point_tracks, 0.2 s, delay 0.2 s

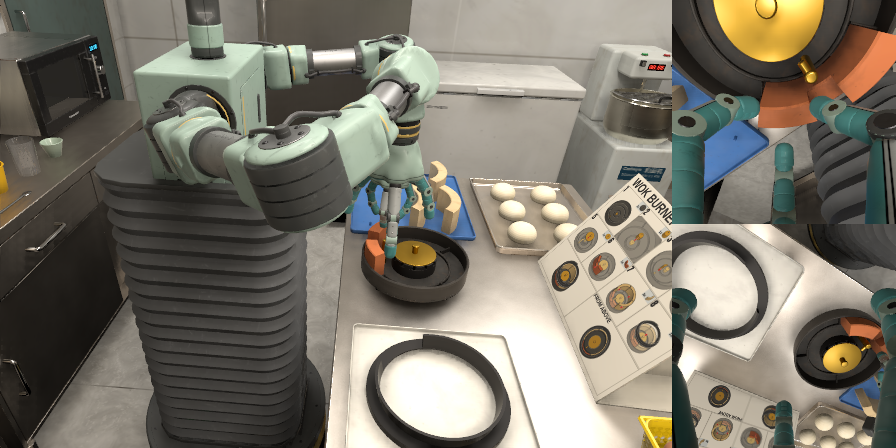R 90 -4 782, -3 85 53, 8 -53 85, 142, tips 0 -82 147, 71 41 147, -71 41 147. L 119 -22 1089, -5 83 56, -28 53 -80, 47, tips 0 32 146, 27 -15 146, -26 -15 146. Base. Camera 688, 3 -85 -53
0: (395.6, 155.1, 0.718)
1: (389.3, 248.1, 0.713)
2: (387.2, 197.6, 0.851)
3: (0.000, -0.082, 0.147)
4: (0.071, 0.041, 0.147)
5: (-0.071, 0.041, 0.147)
10: (391.4, 168.3, 1.022)
11: (382.7, 221.3, 1.062)
12: (388.2, 206.8, 1.116)
13: (0.000, 0.032, 0.146)
14: (0.027, -0.015, 0.146)
15: (-0.026, -0.015, 0.146)
base: (0.000, 0.000, 0.000)

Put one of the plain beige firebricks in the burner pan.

0: (395.9, 155.1, 0.719)
1: (389.6, 248.1, 0.714)
2: (387.4, 197.6, 0.851)
10: (412.2, 152.6, 1.128)
11: (417.3, 201.7, 1.168)
12: (394.9, 189.7, 1.217)
13: (0.000, 0.036, 0.146)
14: (0.032, -0.019, 0.147)
15: (-0.031, -0.018, 0.146)
